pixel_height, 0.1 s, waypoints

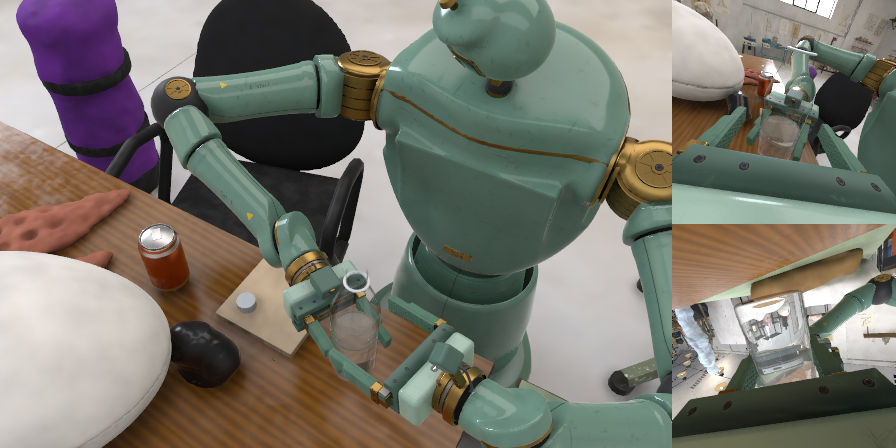R 36 662 384, 52 8 -85, 86 0 52, 62. L 44 616 383, -71 17 69, 70 0 72, 101. Camera 786, 0 73 68, 100 0 0

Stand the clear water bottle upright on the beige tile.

R354340125500500500490 L390338184499501499500
